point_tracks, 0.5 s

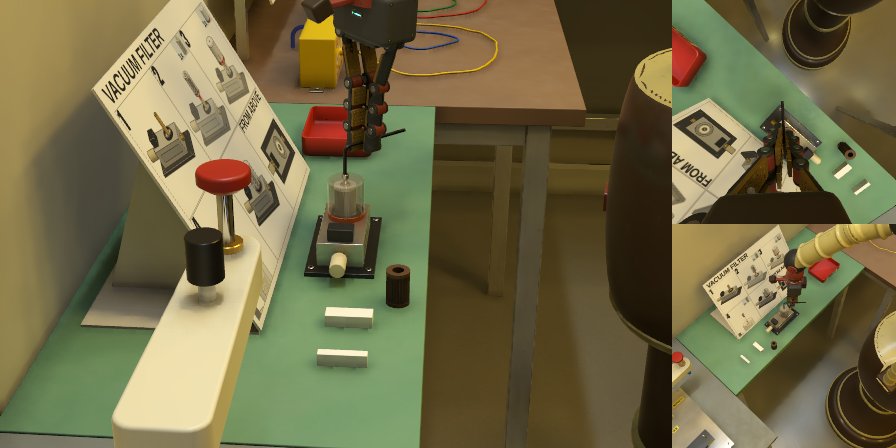R 38 -104 1312, -4 89 46, 63 38 -68, 2. Camera 616, -1 -90 -44
0: (372.5, 35.4, 1.257)
1: (361.2, 131.2, 1.320)
2: (373.6, 137.4, 1.305)

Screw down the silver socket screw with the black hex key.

0: (366.1, 27.5, 1.262)
1: (353.9, 124.8, 1.321)
2: (368.1, 128.9, 1.311)
